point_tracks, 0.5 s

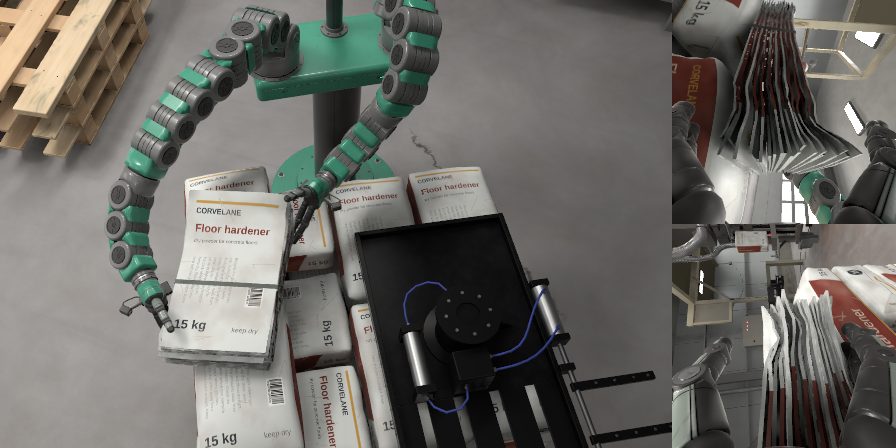R -381 263 1510, 53 77 -36, -7 46 89, 121, tips 0 -68 146, 12 70 146, -12 71 145. L -125 -6 1652, -60 67 -44, 1 -54 -84, 126, tips 0 95 132, 12 -95 133, -12 -96 132. Camera 2250, 1 -54 -84
0: (151.1, 293.6, 1.553)
1: (168.4, 325.2, 1.448)
2: (177.5, 343.5, 1.573)
3: (0.000, -0.068, 0.146)
4: (0.012, 0.070, 0.146)
5: (-0.012, 0.071, 0.145)
10: (315.2, 190.5, 1.705)
11: (285.1, 204.7, 1.591)
12: (288.0, 235.4, 1.714)
13: (0.000, 0.095, 0.132)
14: (0.012, -0.095, 0.133)
15: (-0.012, -0.096, 0.132)

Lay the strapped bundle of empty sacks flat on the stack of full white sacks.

0: (145.5, 292.5, 1.553)
1: (162.2, 324.4, 1.448)
2: (172.0, 342.4, 1.574)
3: (0.000, -0.068, 0.145)
4: (0.012, 0.068, 0.147)
5: (-0.012, 0.070, 0.145)
10: (321.6, 189.0, 1.709)
11: (292.1, 202.9, 1.594)
12: (294.5, 233.9, 1.717)
13: (0.000, 0.098, 0.129)
14: (0.012, -0.098, 0.132)
15: (-0.012, -0.097, 0.132)
